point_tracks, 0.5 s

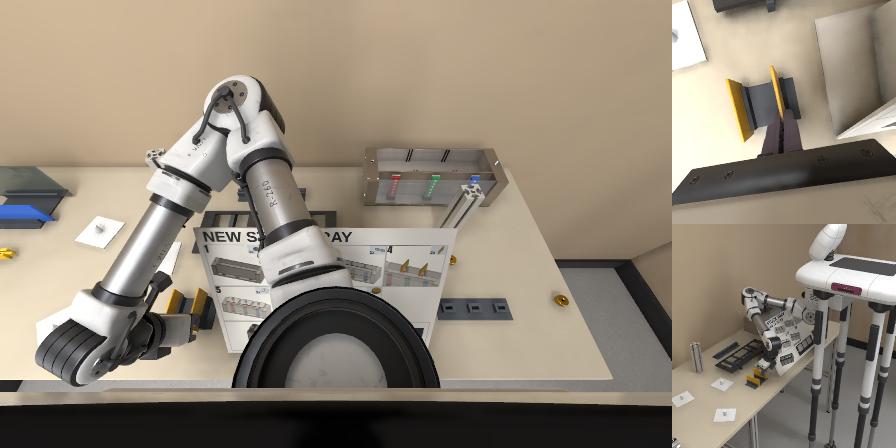R -303 201 539, 4 21 98, 100 -2 -3, 3. Base. Head 0 57. Camera 613, 0 -54 -84
0: (146.9, 330.9, 0.421)
1: (184.7, 319.3, 0.539)
2: (195.4, 319.2, 0.538)
base: (0.000, 0.000, 0.000)
head: (0.000, 1.001)

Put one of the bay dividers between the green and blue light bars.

0: (130.5, 326.4, 0.388)
1: (175.6, 315.0, 0.506)
2: (185.6, 315.0, 0.505)
